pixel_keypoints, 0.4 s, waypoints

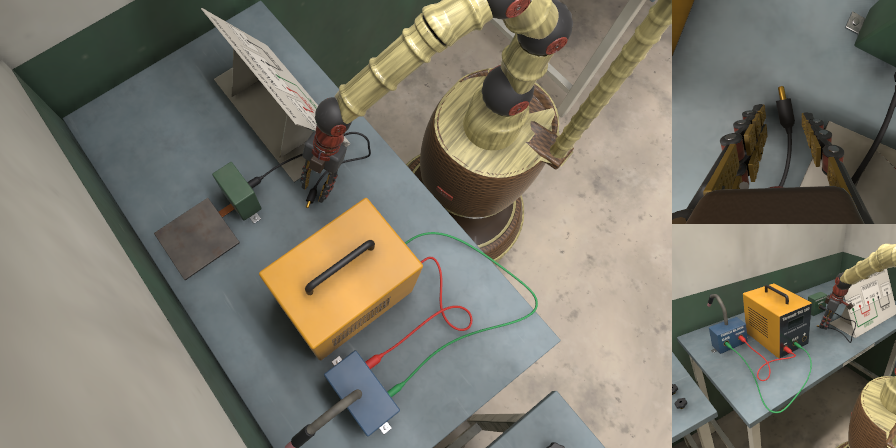R -54 -96 1388, -18 50 85, -88 -46 9, 44. Base. Camera 2136, -4 -34 -94

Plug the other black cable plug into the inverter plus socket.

R484407518489457515468442517 B500500500
